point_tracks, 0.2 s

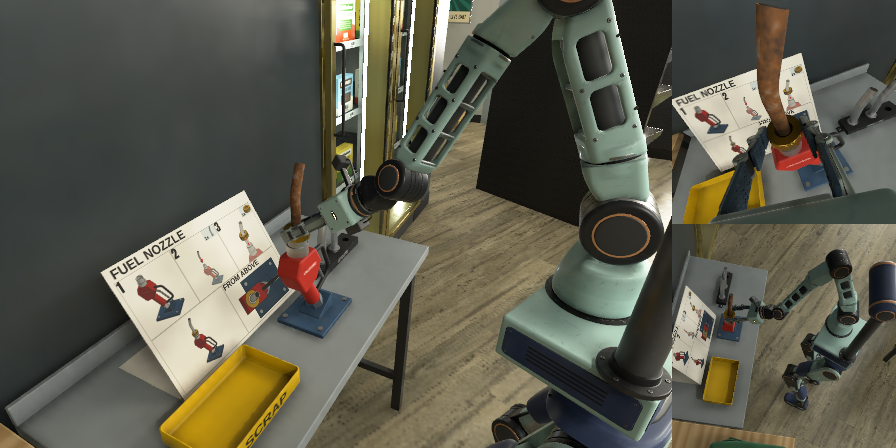R -76 10 915, -66 29 69, 58 -39 71, 55. Camera 720, 0 -88 -47
0: (336.6, 210.1, 0.831)
1: (287.3, 234.8, 0.888)
2: (309.9, 220.8, 0.941)

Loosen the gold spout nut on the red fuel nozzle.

0: (339.1, 208.0, 0.837)
1: (290.6, 233.3, 0.892)
2: (306.9, 221.3, 0.937)
